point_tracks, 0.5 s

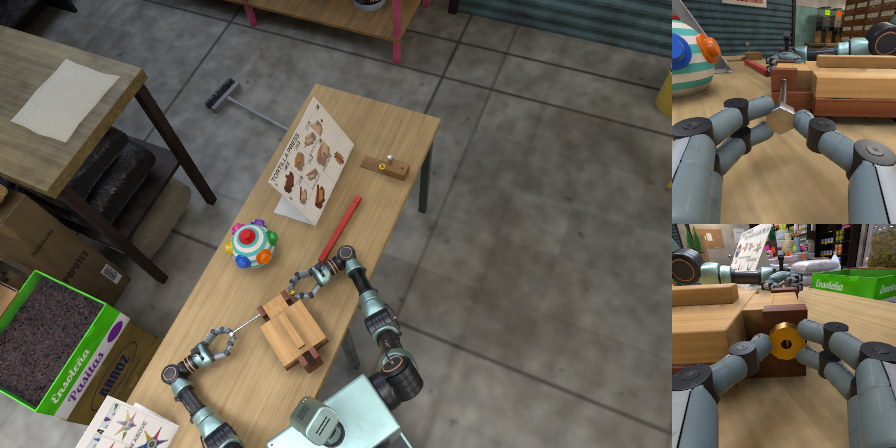R -151 250 1914, -83 54 -18, -55 -71 43, 18, tips 0 -18 145, 12 19 146, -12 17 146. L -383 403 1862, 80 -57 16, 58 71 -39, 14, tips 0 15 144, 12 -16 146, -12 -15 146. Base. Camera 1845, -11 -45 -88
0: (321.3, 272.6, 1.935)
1: (297.1, 294.5, 1.906)
2: (291.7, 286.5, 1.923)
3: (0.000, -0.018, 0.145)
4: (0.012, 0.019, 0.146)
5: (-0.012, 0.017, 0.146)
10: (200.6, 355.2, 1.843)
11: (231.1, 338.5, 1.855)
12: (226.4, 331.1, 1.869)
13: (0.000, 0.015, 0.144)
14: (0.012, -0.016, 0.146)
15: (-0.012, -0.015, 0.146)
base: (0.000, 0.000, 0.000)

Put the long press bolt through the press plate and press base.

0: (321.2, 272.6, 1.935)
1: (296.0, 293.0, 1.909)
2: (292.7, 288.1, 1.919)
3: (0.000, 0.006, 0.134)
4: (0.012, -0.004, 0.136)
5: (-0.012, 0.000, 0.140)
10: (201.9, 354.3, 1.844)
11: (231.3, 336.1, 1.858)
12: (228.6, 331.7, 1.867)
13: (0.000, -0.008, 0.133)
14: (0.012, 0.005, 0.137)
15: (-0.012, 0.004, 0.138)
